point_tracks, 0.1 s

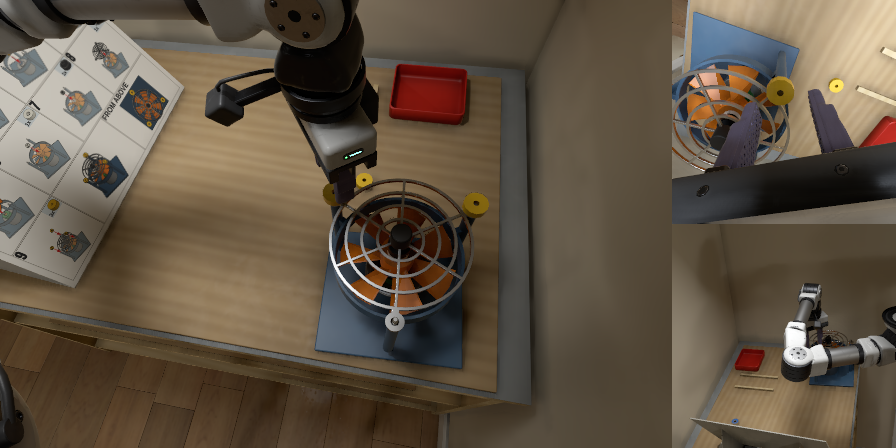R -2 -56 461, 6 44 90, -41 -81 43, 44. Base. Camera 605, -6 -44 -90
0: (323.8, 95.3, 0.353)
1: (345.2, 195.1, 0.447)
2: (321.7, 151.6, 0.474)
base: (0.000, 0.000, 0.000)

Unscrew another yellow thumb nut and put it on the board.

0: (322.7, 97.2, 0.353)
1: (344.1, 197.3, 0.446)
2: (321.9, 153.2, 0.474)
